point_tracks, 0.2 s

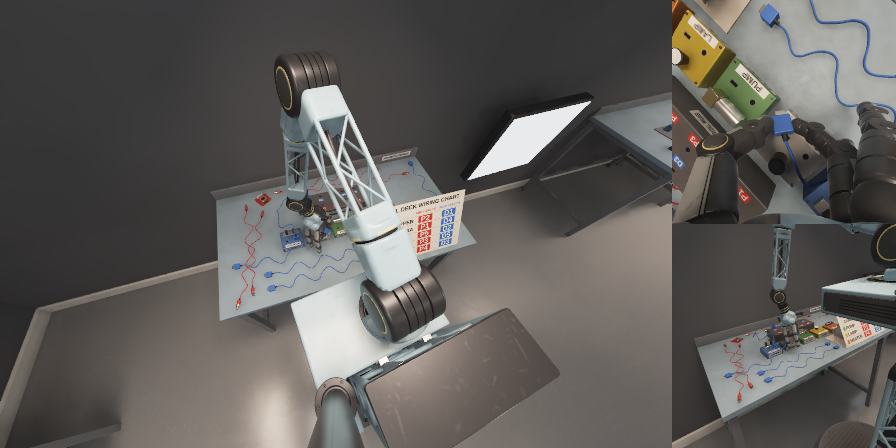R -52 32 1111, 37 49 79, -51 82 -26, 20, tips 0 -25 175, 30 102 173, 0 19 177, -30 95 176. Camera 1895, 0 -53 -85
0: (313.8, 217.2, 1.016)
1: (326.7, 226.2, 1.116)
2: (322.4, 232.9, 1.105)
3: (0.000, -0.025, 0.175)
4: (0.030, 0.102, 0.173)
5: (0.000, 0.019, 0.177)
6: (-0.030, 0.095, 0.176)

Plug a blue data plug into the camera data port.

0: (315.6, 216.6, 1.011)
1: (325.5, 227.0, 1.114)
2: (322.3, 230.9, 1.107)
3: (0.000, -0.003, 0.166)
4: (0.030, 0.101, 0.174)
5: (0.000, -0.013, 0.162)
